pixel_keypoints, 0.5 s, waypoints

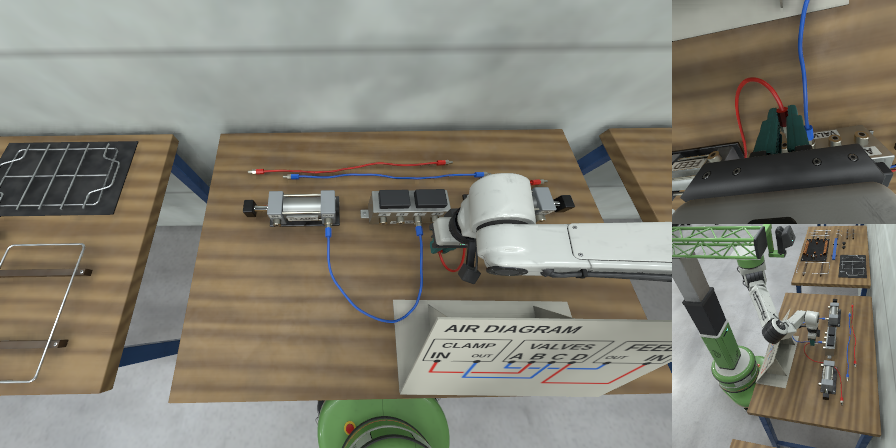R 241 53 563, 0 36 93, -100 1 0, 14. Base. Head 0 69. Camera 1476, 0 -36 -93

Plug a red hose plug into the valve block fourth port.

R628499549607525540599525539 B500500500
